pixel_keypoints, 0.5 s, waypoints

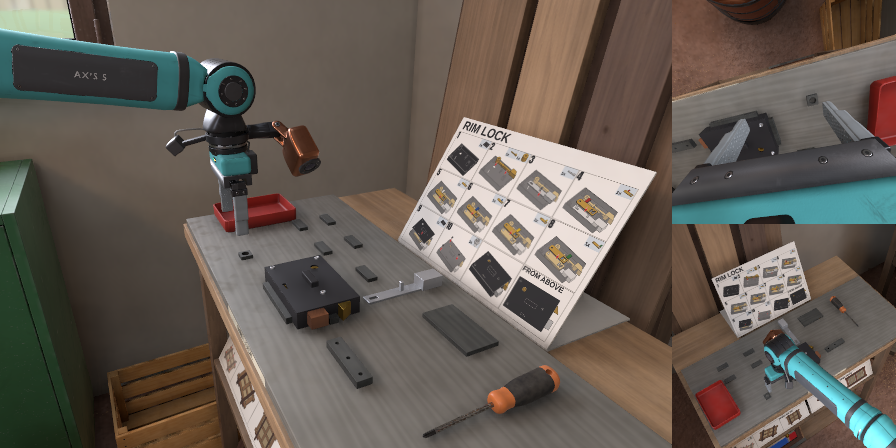R -182 -15 866, -1 91 41, -41 -38 83, 103. Camera 478, 0 -91 -41

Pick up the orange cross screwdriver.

R431413440447536442426495443
